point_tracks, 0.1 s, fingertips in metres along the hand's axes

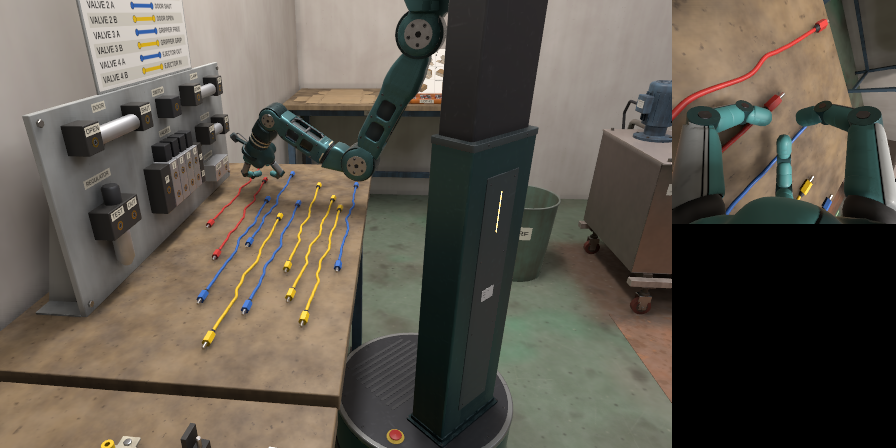R -216 -164 1448, 6 40 91, 89 -44 13, 31, tips 0 -24 137, 21 12 136, -21 12 136. Base. Camera 1290, -2 -91 -42
0: (257.8, 149.6, 1.338)
1: (258.6, 174.1, 1.444)
2: (273.4, 167.1, 1.451)
3 thumb: (0.000, -0.024, 0.137)
4 index: (0.021, 0.012, 0.136)
5 middle: (-0.021, 0.012, 0.136)
base: (0.000, 0.000, 0.000)

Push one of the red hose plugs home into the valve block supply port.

0: (255.7, 152.3, 1.352)
1: (256.3, 176.4, 1.458)
2: (271.0, 169.4, 1.466)
